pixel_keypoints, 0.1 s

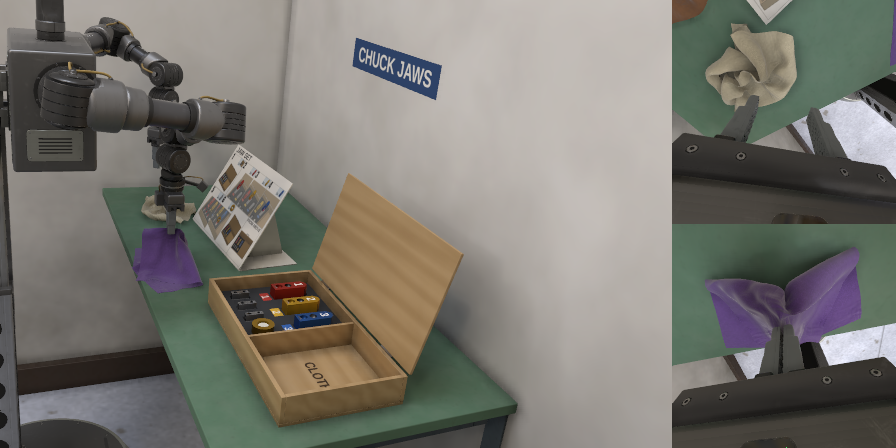R -468 15 1947, -12 93 35, 42 37 -83, 2. L -569 -204 2257, -11 92 37, -35 31 -88, 60. Base. Camera 880, 12 -93 -35

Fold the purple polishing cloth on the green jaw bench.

R337434496335493494336495497 B500500500
